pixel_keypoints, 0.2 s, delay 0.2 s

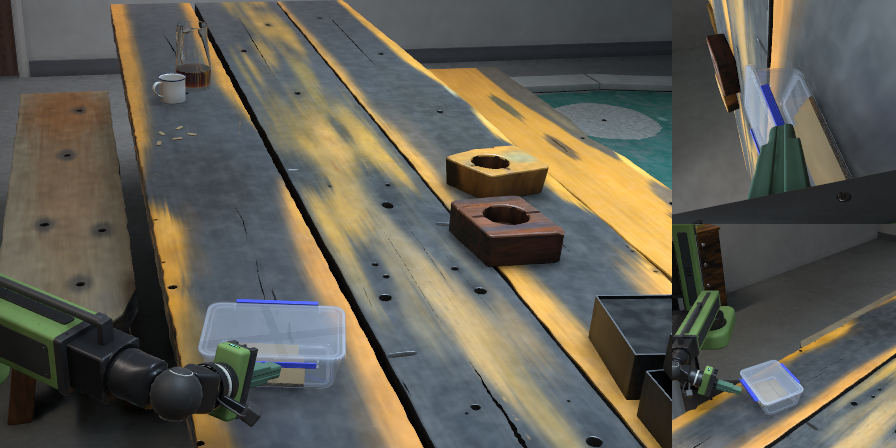R -107 240 1551, 45 1 89, -22 97 11, 0. Camera 969, 4 -90 -43

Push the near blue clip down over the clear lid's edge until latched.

R397727519437712519433733518
